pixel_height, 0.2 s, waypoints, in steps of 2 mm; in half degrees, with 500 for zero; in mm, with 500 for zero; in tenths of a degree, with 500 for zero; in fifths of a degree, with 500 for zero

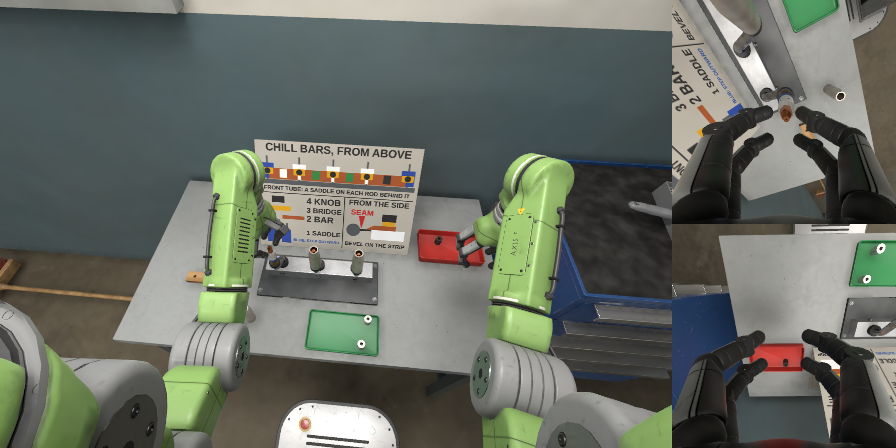R 324 619 342, 0 100 0, -100 0 8, 40, tips 18 -28 147, 18 28 147, -18 28 146, -18 -28 146. L -179 661 400, 0 100 0, -53 0 -85, 24, tips 19 20 147, 18 -20 146, -18 -20 147, -18 20 147. Base. Head 5 55. Camera 1643, 0 82 57, 100 0 0

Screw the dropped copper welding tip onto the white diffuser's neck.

R477256512500500500500t500500500i500500500m500500500r500500500 L262245491500480500501i500500501m500499500r500500500 B500500500 E500500
